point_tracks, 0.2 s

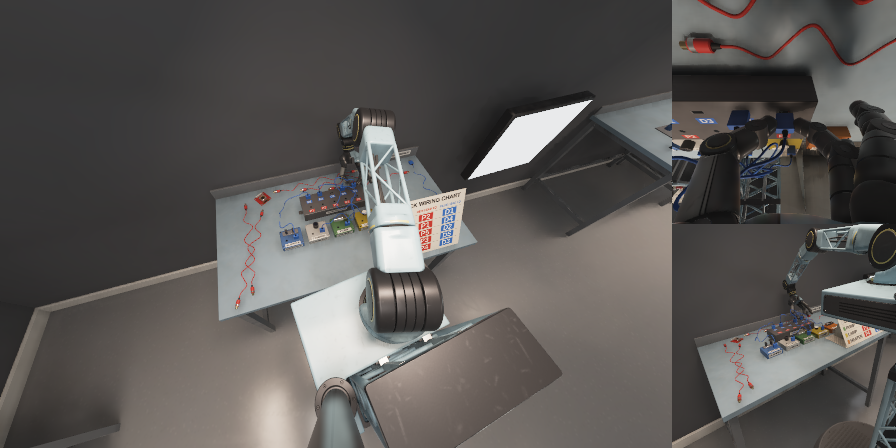R 96 -233 1257, 16 85 50, 96 -25 11, 19, tips 0 -21 175, 30 94 176, 0 21 178, -30 95 176. Camera 1886, 0 -53 -85
0: (349.2, 160.3, 1.197)
1: (348.7, 182.3, 1.255)
2: (355.3, 180.7, 1.259)
3: (0.000, -0.021, 0.175)
4: (0.030, 0.094, 0.176)
5: (0.000, 0.021, 0.178)
6: (-0.030, 0.095, 0.176)

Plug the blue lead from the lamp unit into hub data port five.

0: (349.2, 161.0, 1.200)
1: (349.9, 182.6, 1.259)
2: (354.1, 181.6, 1.262)
3: (0.000, 0.003, 0.164)
4: (0.030, 0.094, 0.177)
5: (0.000, -0.017, 0.159)
6: (-0.030, 0.094, 0.176)
